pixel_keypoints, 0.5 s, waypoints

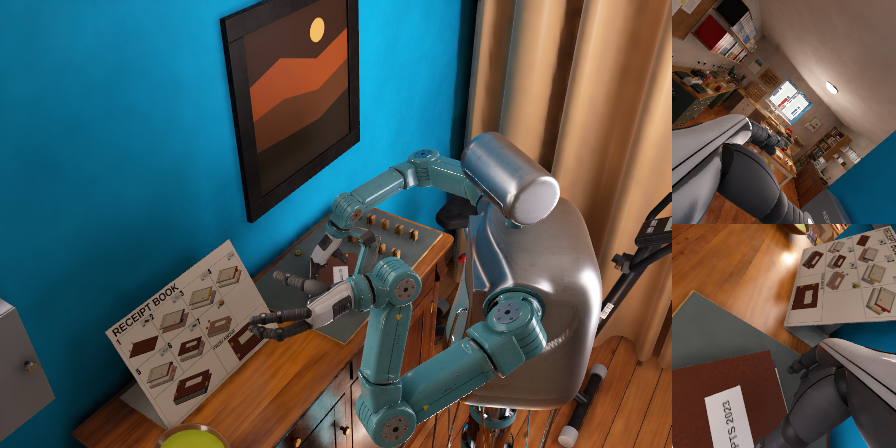R -21 137 1902, 12 62 78, -83 50 -26, 72, tips 15 -12 123, 15 106 124, 6 44 75. L -111 123 1072, -97 -12 21, 24 -58 78, 96, tips 15 12 123, 21 -106 124, 4 -106 125. Base. Camera 1339, -3 -81 -59

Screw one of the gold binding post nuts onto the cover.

R474531529501571507468582524t500500500i500500500m500500501 B500500500
